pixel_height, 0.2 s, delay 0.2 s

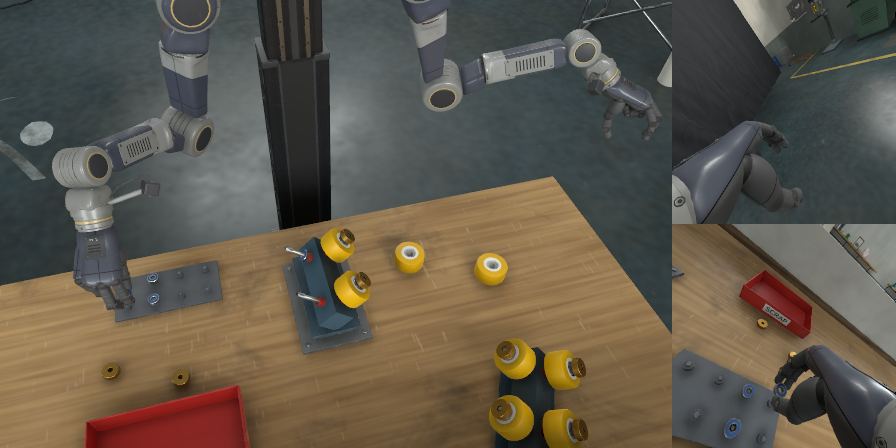R -380 804 524, 2 100 1, 15 0 -99, 14, tips 15 31 124, 24 61 125, 6 60 125, -10 42 56, -22 42 51. L 665 789 946, 20 97 -14, -94 23 26, 62, tips 15 -8 124, 24 -85 125, 6 -85 125, -10 -40 67, -21 -39 59. Base. Camera 870, 0 76 65, 100 0 0

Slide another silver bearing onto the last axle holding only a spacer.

R144284106508510487486t501512496i499494498m501494498r500500500l500500500 L626132081500500500501t500500500i500501500m500500500r500500500l500500500 B500500500
